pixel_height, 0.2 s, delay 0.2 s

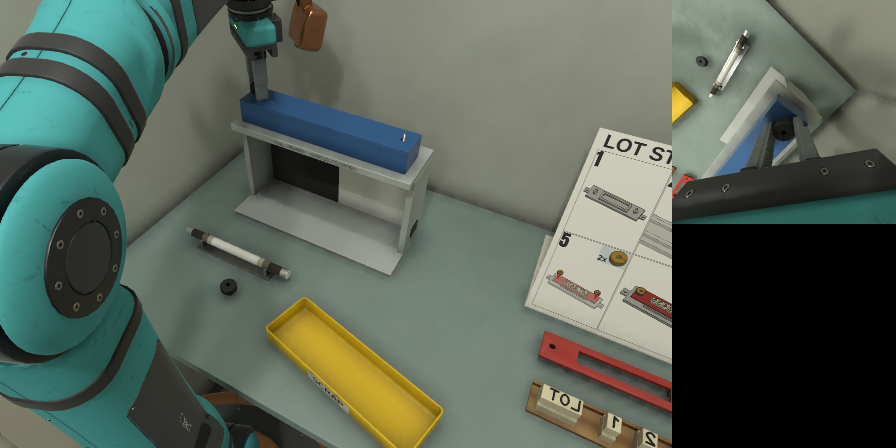R -125 380 727, 1 100 1, -40 0 92, 27. Camera 627, 1 69 72, 100 -2 0

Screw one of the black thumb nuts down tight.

R258086247500586500496
